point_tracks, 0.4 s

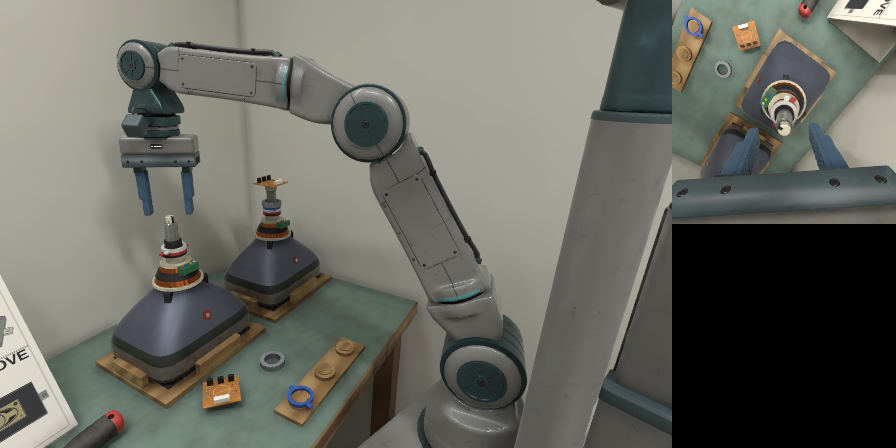R -287 -29 656, -2 94 33, -99 4 -16, 56. Camera 1247, 2 -94 -33
0: (158.4, 134.9, 0.616)
1: (190.9, 205.4, 0.662)
2: (144.5, 206.7, 0.650)

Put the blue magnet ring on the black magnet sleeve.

0: (168.9, 135.3, 0.602)
1: (201.6, 206.8, 0.650)
2: (153.8, 209.1, 0.634)
